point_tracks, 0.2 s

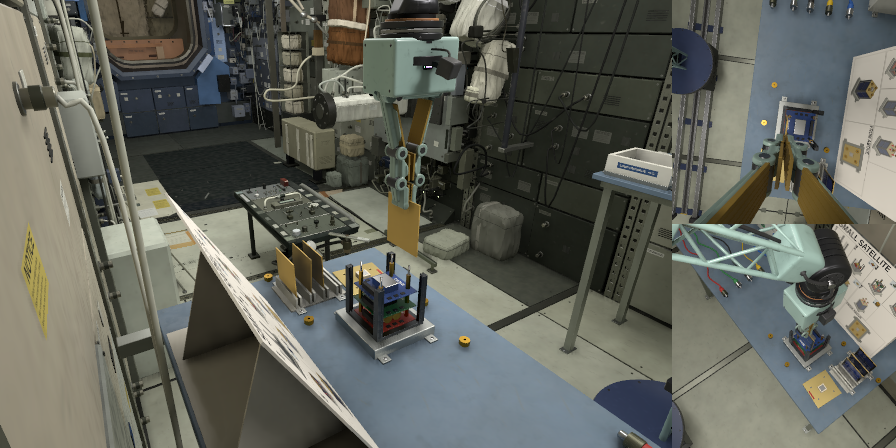R 114 -50 732, 2 92 39, -87 21 -45, 1. Camera 1327, -1 -91 -42
0: (406.3, 120.1, 0.685)
1: (408.2, 191.8, 0.737)
2: (398.1, 194.1, 0.728)

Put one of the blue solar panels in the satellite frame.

0: (410.3, 127.9, 0.685)
1: (413.1, 199.4, 0.735)
2: (403.6, 201.7, 0.726)
